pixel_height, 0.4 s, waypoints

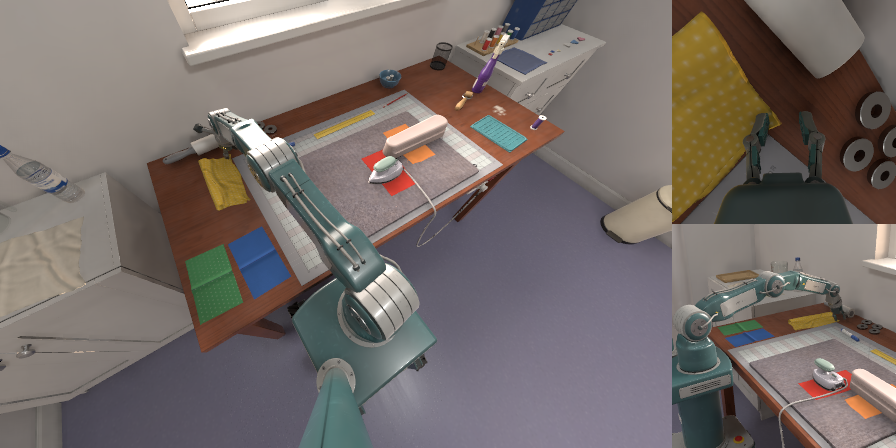R -429 645 687, -35 89 29, 17 -25 95, 34. Base. Camera 665, 0 88 48, 100 0 0

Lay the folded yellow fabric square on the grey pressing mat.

R224146053498506499499 B500500500
